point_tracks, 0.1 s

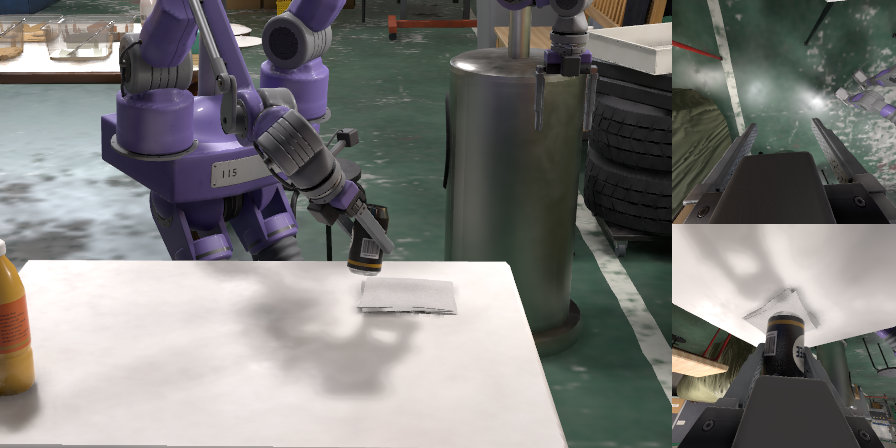R 54 26 1570, 49 58 65, -69 -20 70, 51. L 428 -190 1938, 1 94 35, -100 0 2, 80. Camera 1387, -1 -94 -35
0: (331.8, 192.9, 1.493)
1: (387.5, 245.0, 1.545)
2: (354.2, 235.2, 1.595)
10: (566.5, 59.4, 1.896)
11: (535.4, 122.5, 1.939)
12: (588.6, 122.4, 1.937)

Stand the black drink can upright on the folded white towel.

0: (347.1, 199.5, 1.506)
1: (405.5, 240.6, 1.566)
2: (377.7, 230.9, 1.610)
10: (566.5, 59.3, 1.896)
11: (535.4, 122.5, 1.939)
12: (588.5, 122.4, 1.937)
